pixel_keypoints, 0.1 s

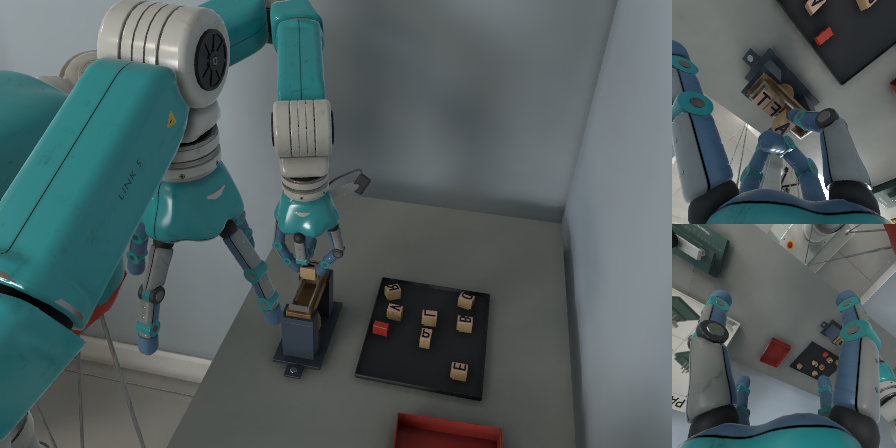R -119 56 575, -1 81 58, 44 -52 73, 126, tips 0 -73 123, 72 0 123, 0 72 123, -72 0 123. L -38 58 910, 1 81 58, 97 13 -19, 18, tips 0 15 123, 99 0 106, 0 -16 123, 17 0 87. Camera 704, 0 -81 -58

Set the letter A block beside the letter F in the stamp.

R348418500 L469458505480567506464563503t500495498i499500499m500509496r500500500
